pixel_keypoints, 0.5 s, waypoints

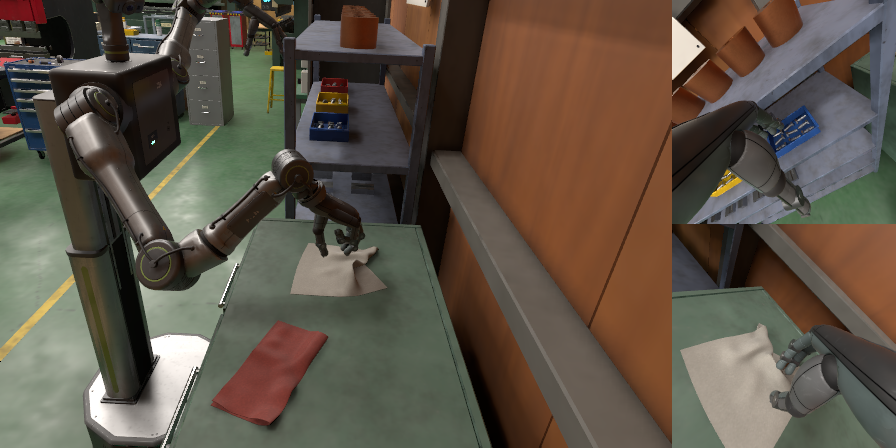R -1 59 1054, -5 88 47, 94 -12 33, 36, tips 18 29 148, 28 82 150, 8 82 149, -11 48 78, -26 46 71. L -257 -621 1594, -5 88 47, -100 -5 0, 114, tips 18 13 147, 25 -124 148, 5 -125 149, -15 -125 145, -33 -123 122. Camera 1707, 5 -88 -47

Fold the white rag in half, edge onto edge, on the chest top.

R544443592531506594549506580t500500500i500500500m500499500r500500500l500500500 L428190501411243501447246501t500500500m500500500
